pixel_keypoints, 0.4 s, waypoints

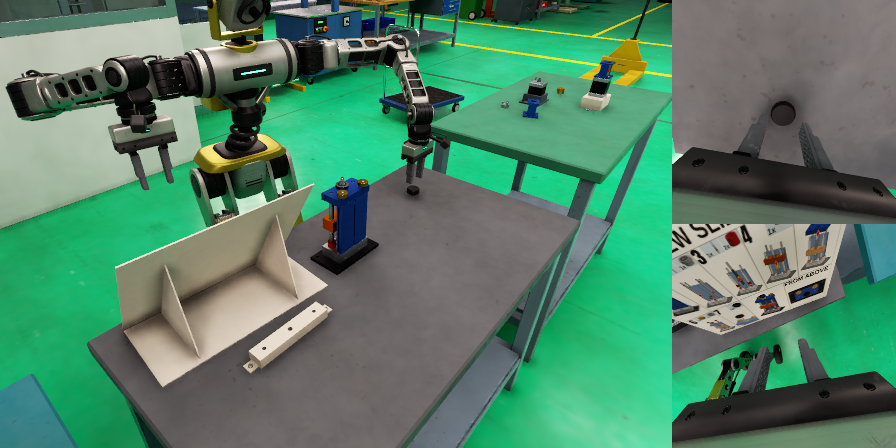R -367 -90 887, 8 89 45, -81 32 -49, 40. L 254 -153 1400, 0 84 55, -67 40 -62, 44. Base. Camera 703, 0 -84 -55

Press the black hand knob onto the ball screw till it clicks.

R305347500 L580387510569445506582432513
